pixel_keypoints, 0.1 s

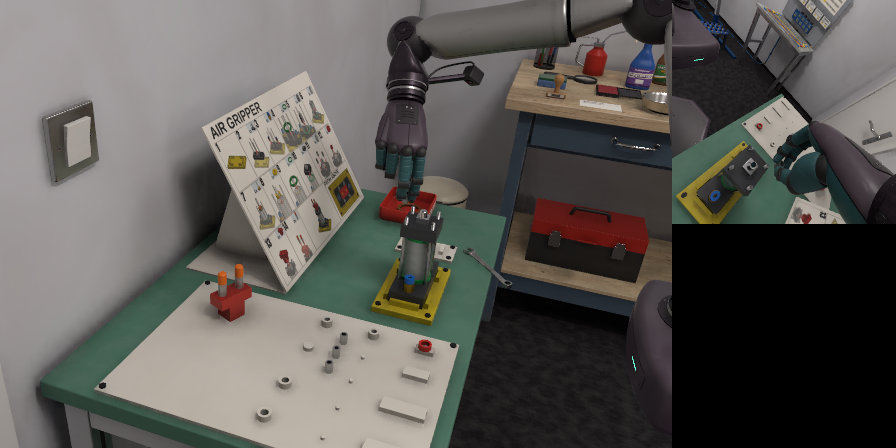R 110 -51 998, -7 89 46, -7 45 -89, 0, tips 14 39 124, 24 55 125, 6 54 125, -10 43 56, -22 42 51. Base. Camera 588, 6 -89 -46

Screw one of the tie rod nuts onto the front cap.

R588333534578437529578443534t502510497i499494498m500496498r500500500l501499501
